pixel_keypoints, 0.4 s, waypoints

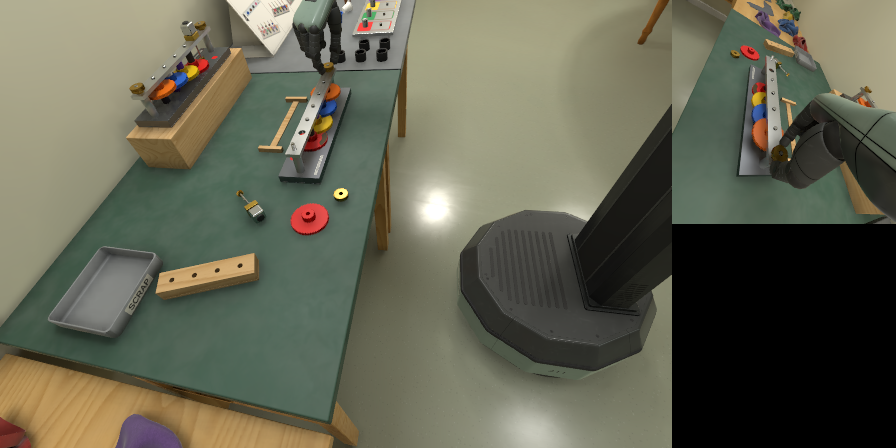R -21 -389 809, 16 61 78, -63 67 -40, 15, tips 19 33 148, 21 80 150, 8 53 80, -13 49 71. Base. Camera 1310, -15 -61 -78

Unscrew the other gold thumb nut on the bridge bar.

R480176499499256493482262508t500500500i500500500m500499508r500499506 B500500500
